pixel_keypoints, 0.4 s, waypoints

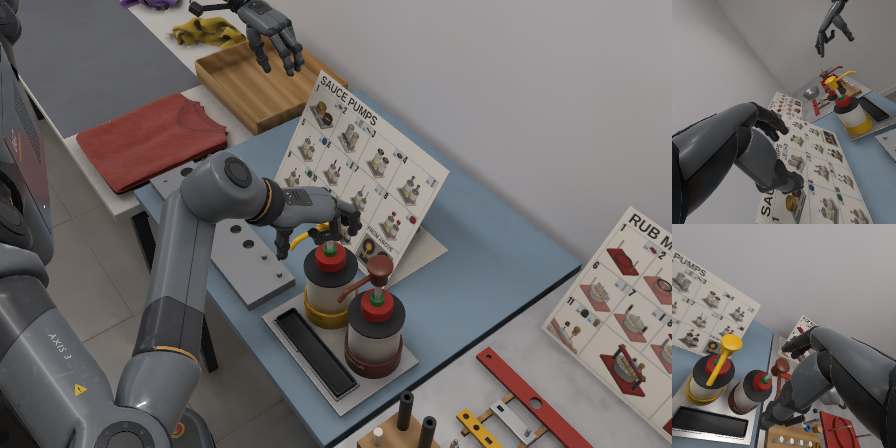R -31 21 991, 14 62 77, 91 -38 15, 96, tips 16 -10 123, 29 102 125, 6 103 125, -13 40 67. L -116 -322 1323, 29 81 52, -71 -18 68, 65, tips 17 -6 124, 27 -87 125, 6 -87 125, -13 -40 67. Base. Camera 1967, 0 -68 -74

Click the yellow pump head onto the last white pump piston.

R463463476444563478511519478t501496499i500504499m500504500r500500500 L420179498426264500454266496t500504500i500496500m500496500r500500500 B500500500
